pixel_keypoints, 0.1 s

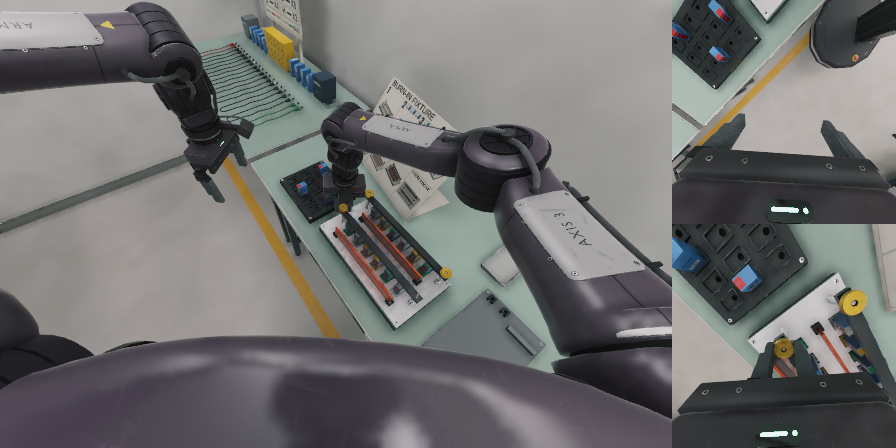R 22 -50 725, 0 54 84, 100 -3 2, 26. L -251 -108 569, 1 54 84, -23 82 -53, 110. Base. Camera 693, 0 -54 -84

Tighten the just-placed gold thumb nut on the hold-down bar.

R507433500496474500516474500 L372367500 B500500500
